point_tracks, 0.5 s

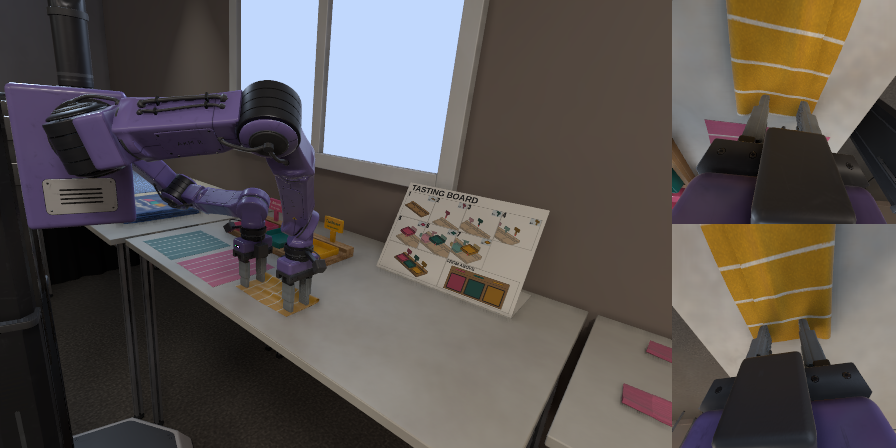R -98 194 921, -7 95 29, 67 -17 72, 41. L -229 152 1024, -7 96 29, -67 17 -73, 41. Base. Camera 473, 8 -95 -29
0: (297.4, 256.4, 0.886)
1: (285.9, 305.5, 0.899)
2: (304.3, 297.5, 0.943)
10: (252.2, 237.1, 0.990)
11: (242.5, 281.5, 1.002)
12: (260.8, 275.4, 1.046)
base: (0.000, 0.000, 0.000)

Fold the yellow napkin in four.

0: (295.9, 257.4, 0.882)
1: (284.3, 306.7, 0.895)
2: (302.9, 298.6, 0.940)
10: (250.8, 237.6, 0.986)
11: (240.9, 282.1, 0.998)
12: (259.4, 276.0, 1.042)
